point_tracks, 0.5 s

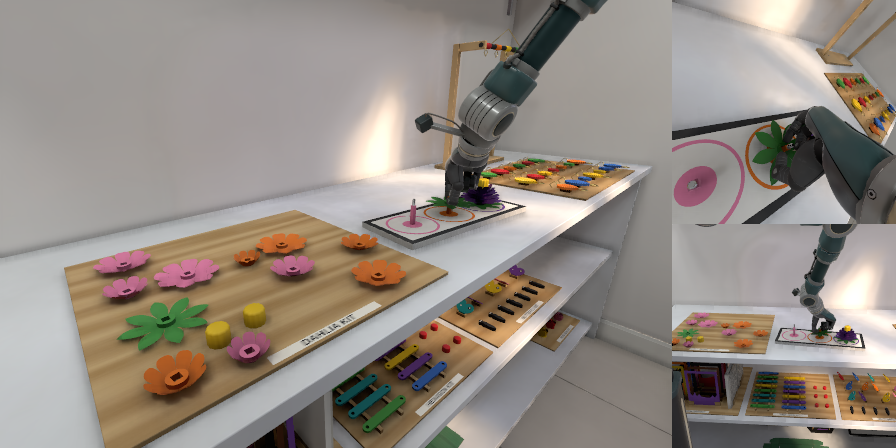R 247 -43 758, -8 93 35, 19 -33 92, 8, tips 17 30 106, 18 61 107, 6 44 67, -10 41 60, -22 41 54. Base. Camera 261, -2 -94 -35
0: (459.3, 147.6, 0.715)
1: (448.9, 204.9, 0.745)
2: (447.5, 201.3, 0.771)
3: (0.017, 0.030, 0.106)
4: (0.018, 0.061, 0.107)
5: (0.006, 0.044, 0.067)
6: (-0.010, 0.041, 0.060)
7: (-0.022, 0.041, 0.054)
base: (0.000, 0.000, 0.000)

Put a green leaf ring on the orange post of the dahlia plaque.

0: (459.1, 153.5, 0.720)
1: (448.6, 210.1, 0.750)
2: (447.3, 206.7, 0.774)
4: (0.018, 0.059, 0.106)
7: (-0.021, 0.041, 0.054)
